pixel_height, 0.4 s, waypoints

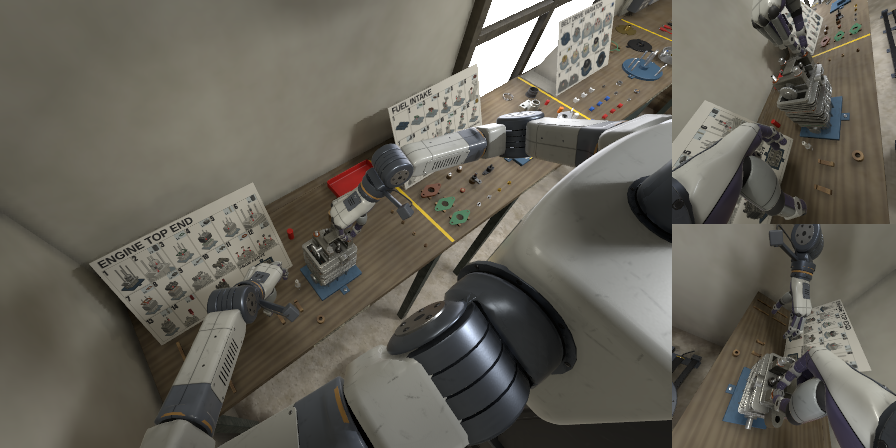R 30 720 427, 2 100 0, -92 2 -39, 1, tips 15 35 124, 17 57 126, 6 45 63, -10 42 56, -22 42 51. L -152 781 296, 0 100 0, -22 0 -98, 81, tips 15 2 124, 24 -95 125, 6 -95 125, -10 -40 66, -21 -39 59. Base. Camera 950, 0 84 54, 100 0 0

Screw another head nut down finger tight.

R348234230501589501499t503516495i502482493m500500500r499500500l501499501 L275292169500500500501t500500500m500500500r500500499l501501500 B500500500
